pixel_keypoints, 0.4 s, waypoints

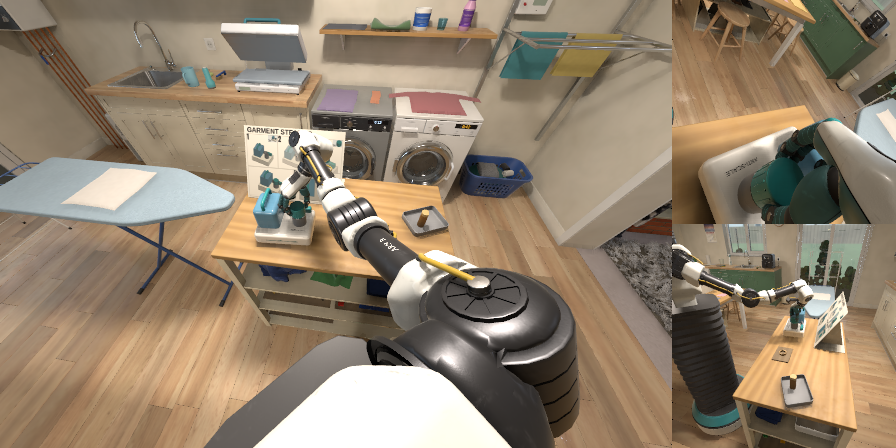R -138 -55 792, 0 65 76, -88 36 -31, 46, tips 15 15 124, 24 76 126, 6 76 126, -10 40 66, -21 39 60. Base. Head -38 49. Camera 696, 0 -65 -76

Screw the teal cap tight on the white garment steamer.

R455435500467474490454476510t504543486i498477495m499478493r500500495l501501495 B500500500
